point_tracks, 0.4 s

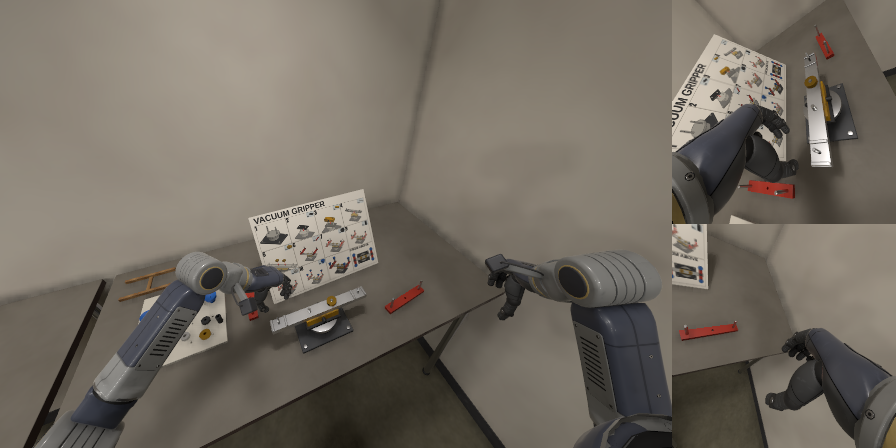R 365 165 504, 0 79 61, 33 -58 75, 72, tips 15 3 124, 21 91 125, 4 90 125, -13 91 121, -28 91 109. L -165 209 609, 0 79 62, -68 45 -58, 44, tips 15 -17 124, 23 -77 125, 6 -77 126, -10 -40 66, -21 -39 59. Base. Camera 679, 0 -79 -61
0: (525.2, 259.3, 0.430)
1: (502.3, 314.3, 0.469)
2: (493.4, 280.4, 0.538)
3: (0.015, 0.003, 0.124)
4: (0.021, 0.091, 0.125)
5: (0.004, 0.090, 0.125)
6: (-0.013, 0.091, 0.121)
7: (-0.028, 0.091, 0.109)
10: (265.8, 271.0, 0.535)
11: (264.2, 307.9, 0.591)
12: (283.9, 292.5, 0.628)
13: (0.015, -0.017, 0.124)
14: (0.023, -0.077, 0.125)
15: (0.006, -0.077, 0.126)
16: (-0.010, -0.040, 0.066)
17: (-0.021, -0.039, 0.059)
base: (0.000, 0.000, 0.000)

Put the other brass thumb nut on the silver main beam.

0: (525.1, 259.2, 0.430)
1: (502.2, 314.2, 0.469)
2: (493.4, 280.4, 0.538)
4: (0.021, 0.090, 0.125)
7: (-0.028, 0.093, 0.108)
10: (249.2, 274.4, 0.533)
11: (251.6, 313.0, 0.584)
12: (267.3, 293.8, 0.630)
14: (0.023, -0.076, 0.125)
15: (0.006, -0.077, 0.125)
